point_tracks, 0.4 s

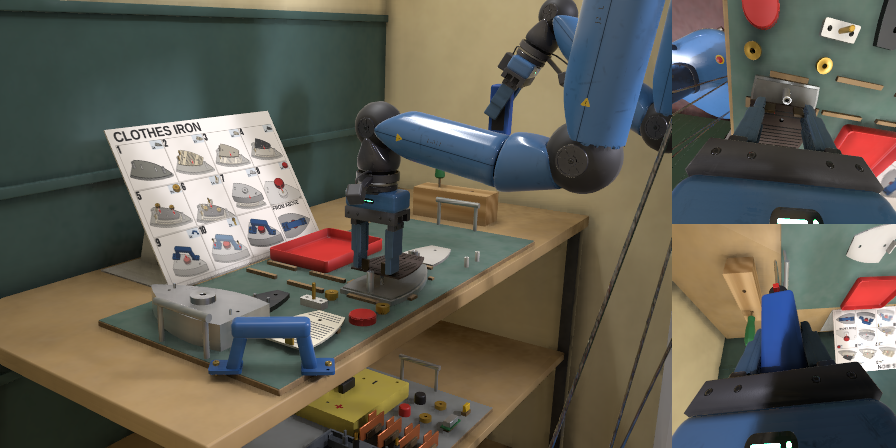R 339 -241 1517, -46 78 44, -44 23 -87, 46. L 66 63 1172, -1 97 26, -81 -16 57, 51. Base. Camera 427, 1 -97 -26
0: (527.5, 59.9, 1.464)
1: (498.9, 108.1, 1.545)
2: (491.0, 110.9, 1.488)
10: (376.7, 189.5, 1.141)
11: (357.2, 257.2, 1.192)
12: (393.6, 265.3, 1.152)
base: (0.000, 0.000, 0.000)

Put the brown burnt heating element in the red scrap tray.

0: (527.6, 64.1, 1.466)
1: (498.4, 112.2, 1.543)
2: (491.8, 114.7, 1.494)
10: (376.4, 189.7, 1.141)
11: (359.6, 258.0, 1.190)
12: (390.9, 264.8, 1.155)
